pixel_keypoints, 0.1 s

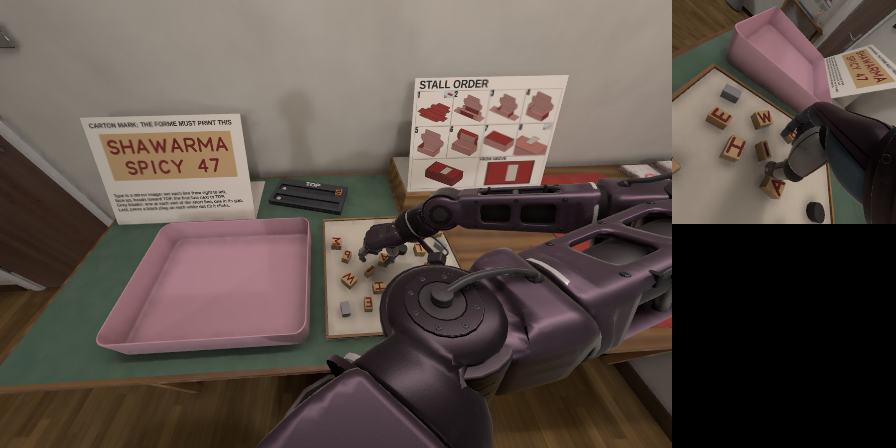R 93 86 527, 1 65 76, -99 -11 11, 26, tips 13 13 104, 13 67 105, 5 36 62, -9 34 56, -18 33 50. Base. Head -49 49. Camera 525, 0 -66 -75

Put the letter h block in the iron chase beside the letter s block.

R553524455552572467535572456t500500500i500500500m500500500l500499499 B500500500 E501500
